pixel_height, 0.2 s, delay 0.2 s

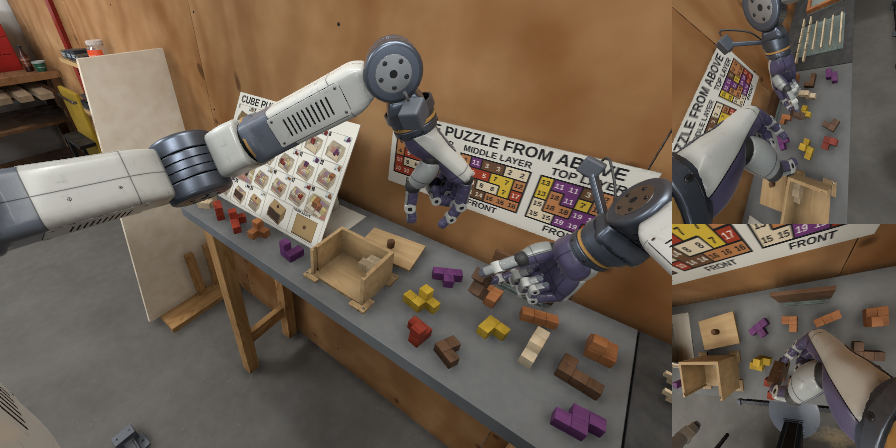R 254 390 393, -84 52 17, 54 75 38, 23, tips 15 20 125, 15 70 126, 6 44 66, -10 42 58, -22 41 53. L 142 295 423, -16 99 -4, -99 -15 4, 20, tips 15 -22 124, 15 -71 126, 6 -44 74, -10 -40 66, -21 -39 60. Camera 516, 0 59 81, 100 0 0

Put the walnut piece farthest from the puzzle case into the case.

R468269136488535540485t501508499i501492499m500500500r500500500l501499501 L427217221t500500500i500500500m500500500r500500500l500500500
